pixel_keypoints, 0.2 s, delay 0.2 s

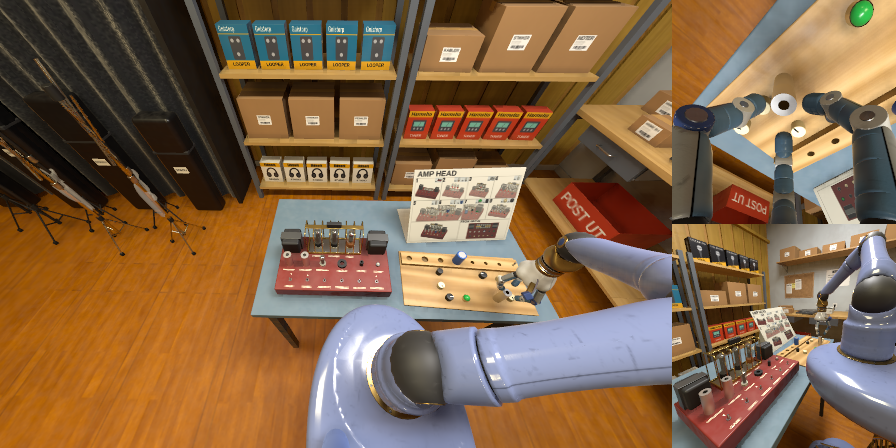R 566 210 719, 0 61 79, -26 -76 59, 38, tips 0 -27 146, 24 13 146, -24 13 147. Base. Head 0 52. Camera 793, 0 -61 -79

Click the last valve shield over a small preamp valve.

R690580550674618541660589547t500500500i500500500m500500500 B500500500
